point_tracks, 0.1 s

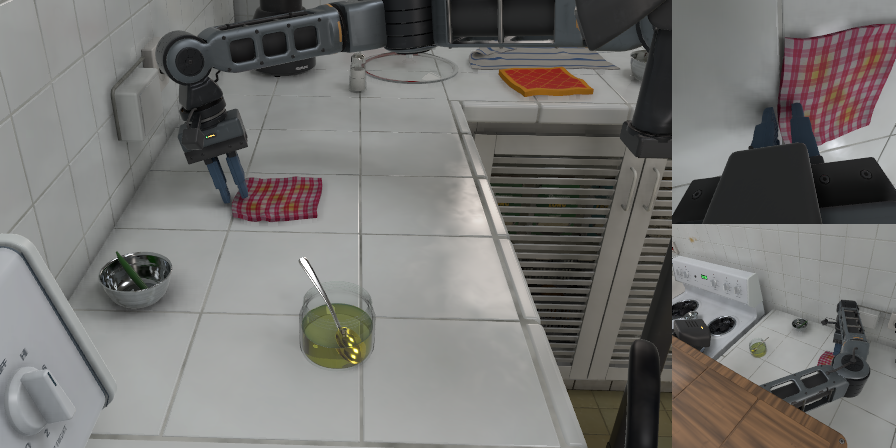R -164 -53 1077, 25 84 48, 96 -29 0, 18. Camera 1432, 1 -86 -51
0: (207.4, 121.8, 1.020)
1: (221.7, 193.3, 1.078)
2: (244.5, 186.5, 1.077)

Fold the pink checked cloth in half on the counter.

0: (206.0, 115.7, 1.015)
1: (220.3, 187.8, 1.073)
2: (243.2, 181.0, 1.073)
